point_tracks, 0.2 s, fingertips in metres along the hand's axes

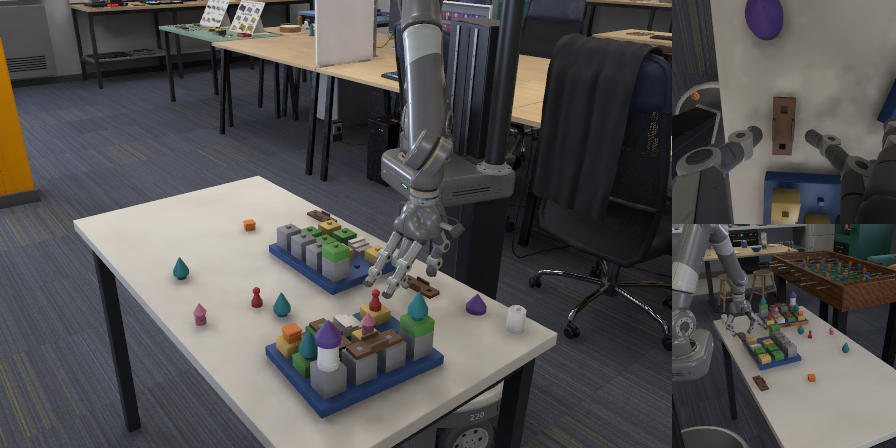R 183 110 1313, 0 91 42, -78 26 -57, 57, tips 0 -41 176, 30 124 157, 0 39 178, -30 123 159. Base. Camera 684, 0 -91 -42
0: (421.4, 223.2, 1.263)
1: (429.9, 267.3, 1.335)
2: (405.5, 278.1, 1.291)
3 thumb: (0.000, -0.041, 0.176)
4 index: (0.030, 0.124, 0.157)
5 middle: (0.000, 0.039, 0.178)
6 ring: (-0.030, 0.123, 0.159)
base: (0.000, 0.000, 0.000)

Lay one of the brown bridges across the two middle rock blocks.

0: (421.3, 225.5, 1.265)
1: (429.9, 269.3, 1.338)
2: (405.3, 280.3, 1.293)
4 index: (0.030, 0.125, 0.157)
5 middle: (0.000, 0.040, 0.178)
6 ring: (-0.030, 0.125, 0.156)
